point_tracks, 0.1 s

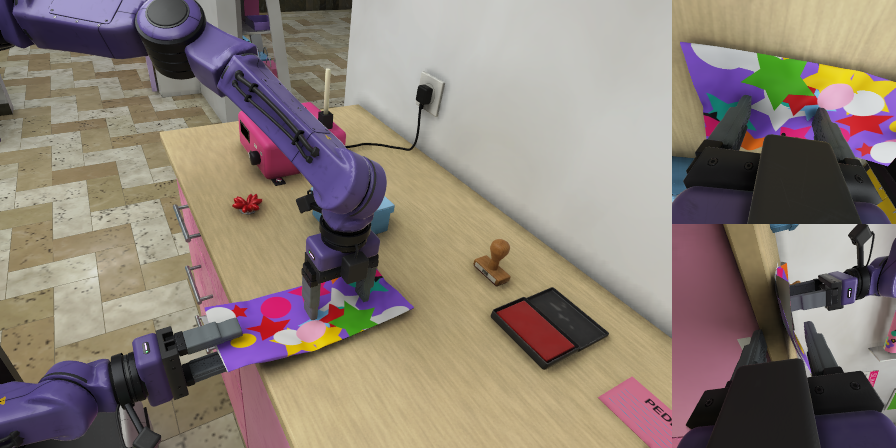R -146 169 615, 89 -23 39, 6 -79 -61, 50. L 2 116 669, -7 80 60, -88 23 -41, 80. Camera 517, 7 -79 -60
0: (142.5, 372.8, 0.567)
1: (234.2, 356.5, 0.636)
2: (230.2, 325.8, 0.593)
10: (342.6, 238.0, 0.597)
11: (307.1, 308.2, 0.649)
12: (364.0, 288.8, 0.690)

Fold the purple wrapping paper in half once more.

0: (117.5, 381.3, 0.556)
1: (213.9, 364.7, 0.626)
2: (207.9, 331.7, 0.580)
10: (342.0, 242.6, 0.602)
11: (307.1, 312.0, 0.654)
12: (363.4, 292.2, 0.695)
